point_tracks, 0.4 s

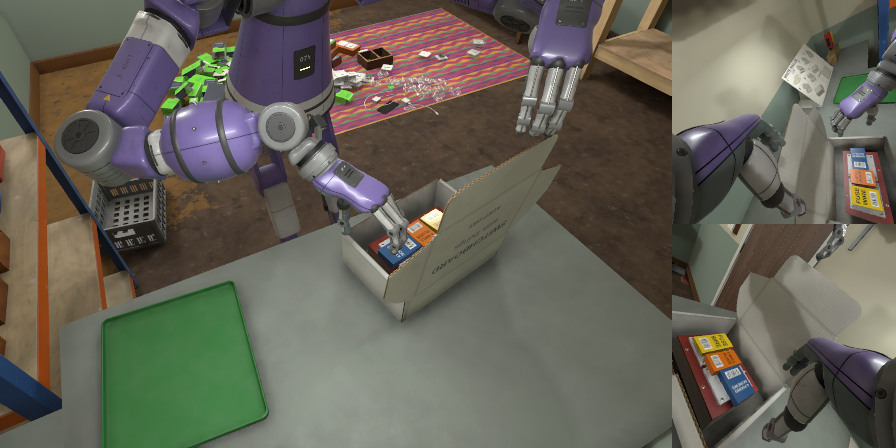R 60 14 694, 19 78 60, 87 15 -48, 81, tips 15 -2 124, 20 95 125, 4 95 126, -13 95 122. L 261 -159 573, 2 67 74, 32 -70 64, 80, tips 15 1 124, 21 -94 125, 4 -94 125, -12 -94 121. Base. Camera 677, -3 -67 -74
0: (359.7, 169.5, 0.622)
1: (344.2, 227.0, 0.718)
2: (400.3, 236.9, 0.670)
3: (0.015, -0.002, 0.124)
4: (0.020, 0.095, 0.125)
5: (0.004, 0.095, 0.126)
6: (-0.013, 0.095, 0.122)
10: (560.8, 13.4, 0.484)
11: (528.4, 87.1, 0.604)
12: (526.4, 126.2, 0.541)
13: (0.015, 0.001, 0.124)
14: (0.021, -0.094, 0.125)
15: (0.004, -0.094, 0.125)
16: (-0.012, -0.094, 0.121)
base: (0.000, 0.000, 0.000)

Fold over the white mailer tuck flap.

0: (314.3, 184.3, 0.596)
1: (310.8, 252.2, 0.677)
2: (371.4, 246.1, 0.639)
6: (-0.013, 0.095, 0.121)
10: (555.8, 16.5, 0.481)
11: (524.2, 90.6, 0.601)
12: (521.9, 129.9, 0.537)
14: (0.021, -0.095, 0.125)
